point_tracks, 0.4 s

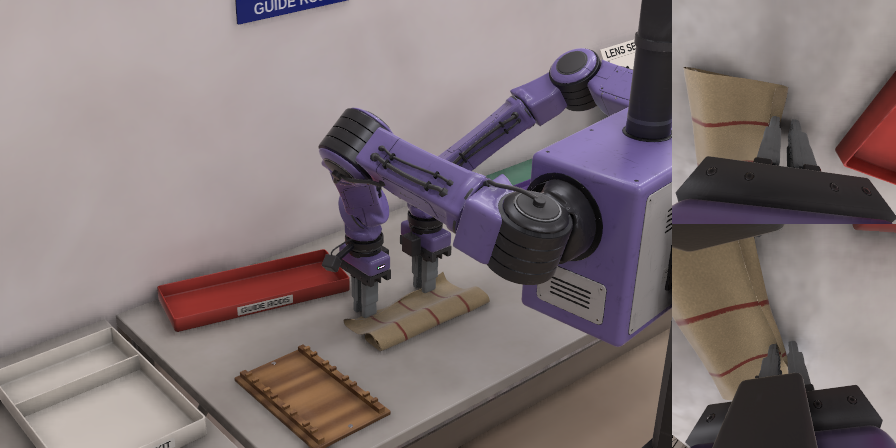R 171 114 1934, 2 89 46, -59 -36 72, 15. L 54 155 1862, 2 89 46, -59 -36 72, 15. Base. Camera 1815, -2 -89 -46
0: (424.8, 226.8, 1.879)
1: (429.4, 285.2, 1.922)
2: (417.6, 278.0, 1.947)
10: (363.4, 249.6, 1.806)
11: (358.3, 302.0, 1.874)
12: (369.7, 309.8, 1.849)
base: (0.000, 0.000, 0.000)

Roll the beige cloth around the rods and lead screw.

0: (419.3, 224.1, 1.890)
1: (424.0, 282.2, 1.933)
2: (412.4, 275.0, 1.958)
10: (358.8, 247.0, 1.816)
11: (353.8, 299.1, 1.884)
12: (365.1, 306.9, 1.859)
